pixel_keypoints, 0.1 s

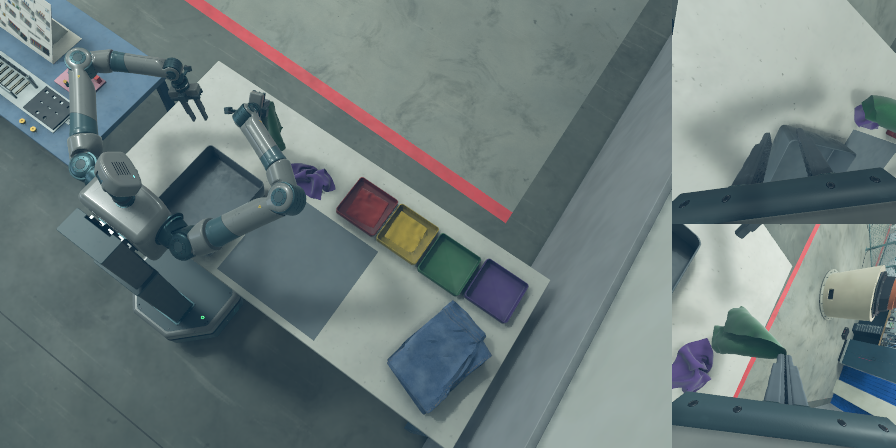R -271 -468 1989, 14 -40 91, 21 -88 -42, 1. L -598 -467 2252, 21 58 79, 97 -3 -23, 46. Base. Camera 2976, 5 -34 -94

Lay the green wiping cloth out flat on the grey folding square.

R424330498429322497429318499 L353305504374334501361341500 B500500500
